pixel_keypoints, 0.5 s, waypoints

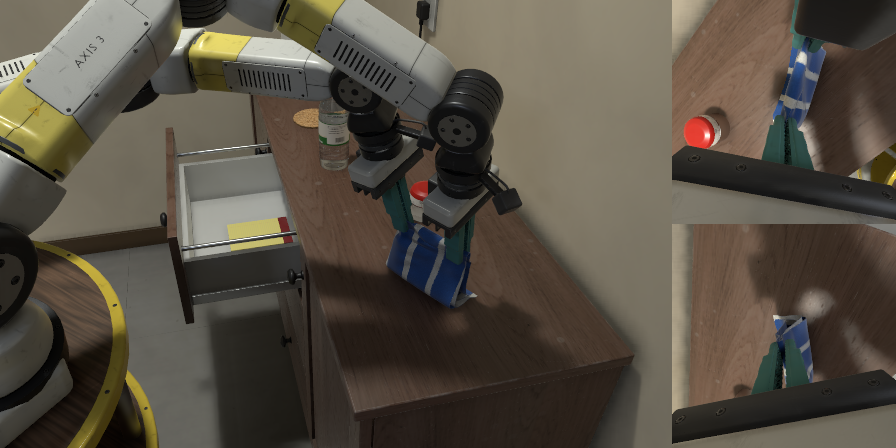R 182 40 882, 12 66 75, -68 60 -42, 7. L 106 -5 944, 27 72 64, -67 62 -41, 3. Camera 884, 0 -80 -60

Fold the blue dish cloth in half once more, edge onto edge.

R603506501607576500598591502 L530451502544541502552531500
